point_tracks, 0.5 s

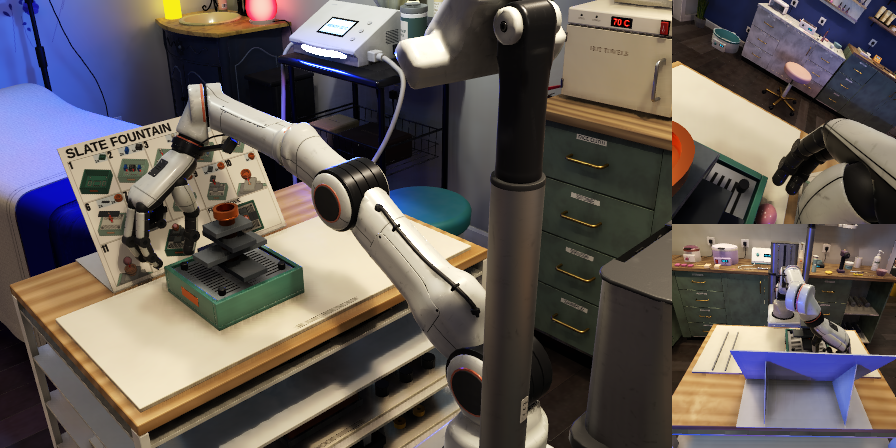R -321 55 1454, 10 92 37, -83 29 -49, 48, tips 21 31 176, 34 101 178, 9 101 177, -14 57 94, -31 55 84. Base. Camera 740, -5 -90 -43
0: (158.0, 193.2, 1.409)
1: (186.0, 245.7, 1.470)
2: (153.3, 256.5, 1.437)
3: (0.021, 0.031, 0.176)
4: (0.034, 0.101, 0.178)
5: (0.009, 0.101, 0.177)
6: (-0.014, 0.057, 0.094)
7: (-0.031, 0.055, 0.084)
base: (0.000, 0.000, 0.000)

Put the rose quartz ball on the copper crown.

0: (158.8, 195.2, 1.411)
1: (186.2, 247.6, 1.473)
2: (153.5, 258.2, 1.440)
3: (0.021, 0.030, 0.176)
7: (-0.030, 0.055, 0.084)
